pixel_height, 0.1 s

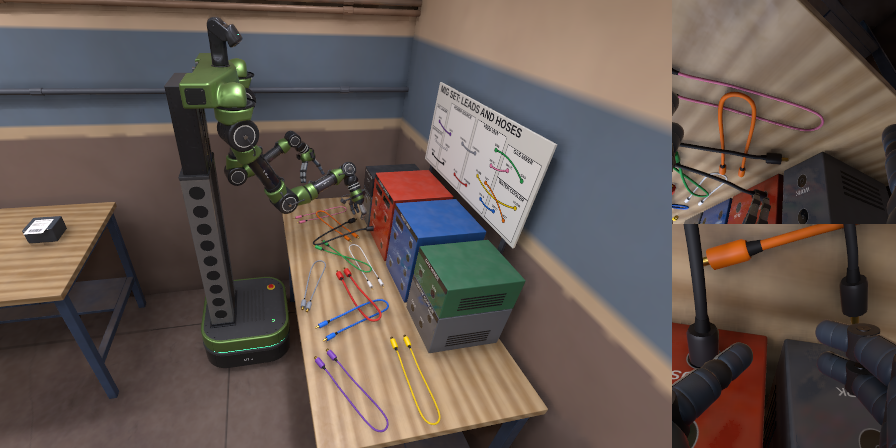R 158 960 1506, 18 98 12, -48 -2 88, 41, tips 0 -29 145, 12 29 146, -12 29 146. L -88 898 1784, 27 93 -26, 69 0 73, 126, tips 0 75 146, 12 -74 147, -12 -74 147. Base. Camera 1061, 2 56 83, 100 -4 0

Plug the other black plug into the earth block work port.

R354211098502484499499t500500500i500500500m500499500 L312175162t500500500i500500500m500500500 B500500500
